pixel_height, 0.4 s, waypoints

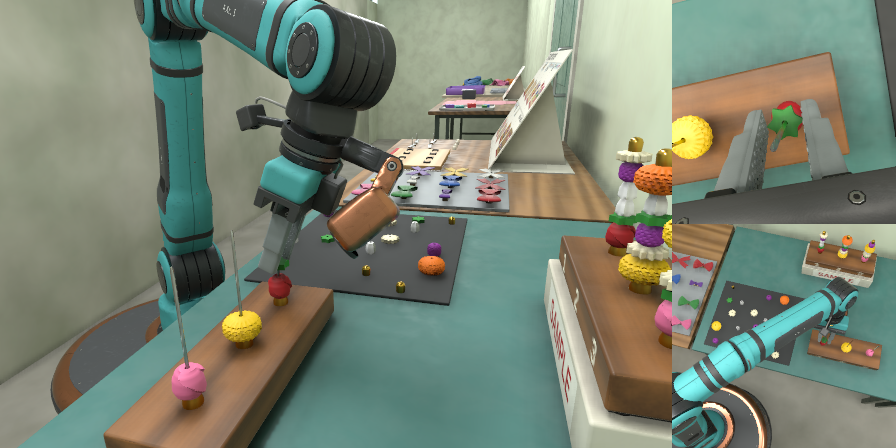R -75 203 496, -36 93 12, 31 0 95, 26. Camera 301, -1 32 95, 100 4 0

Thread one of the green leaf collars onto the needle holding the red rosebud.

R277261089500500500512
